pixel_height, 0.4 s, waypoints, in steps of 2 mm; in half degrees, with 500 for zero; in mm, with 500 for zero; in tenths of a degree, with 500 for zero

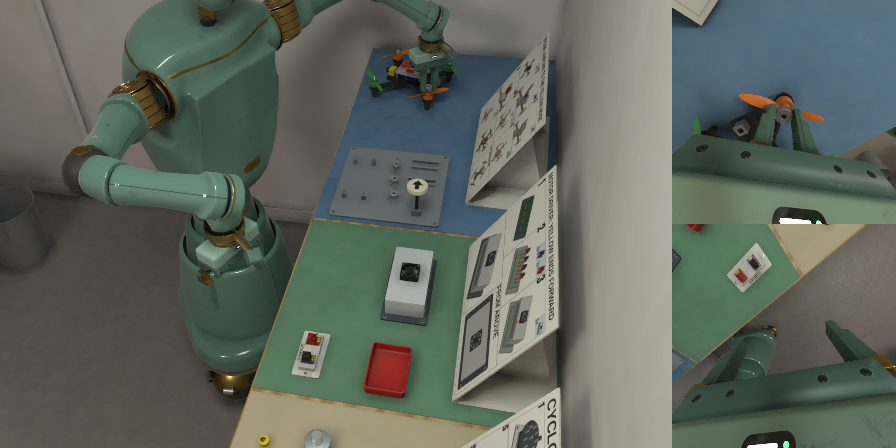R -224 939 857, 0 100 0, -60 0 -80, 110. L 215 1077 1715, 0 100 0, -92 0 -38, 22. Base. Camera 2006, -3 68 73, 100 4 0

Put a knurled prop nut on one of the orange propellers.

R236282533 L427086464500537500497 B500500500
